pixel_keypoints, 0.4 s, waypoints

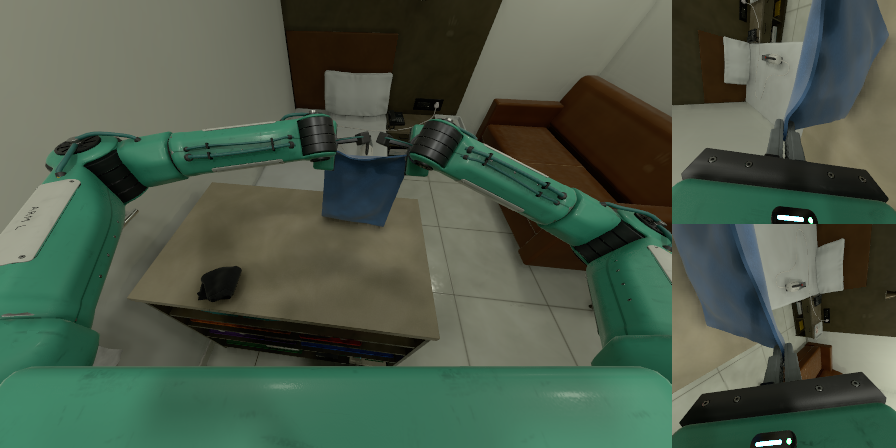R 205 -189 622, 10 -20 97, 7 -97 -21, 4. L -16 -207 637, 10 -20 97, -8 98 21, 4. Base. Head 0 50. Camera 1504, 0 -64 -77

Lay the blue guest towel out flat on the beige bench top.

R582418501570432503572415502 L486409501491425503493406502 B500500501 E500499
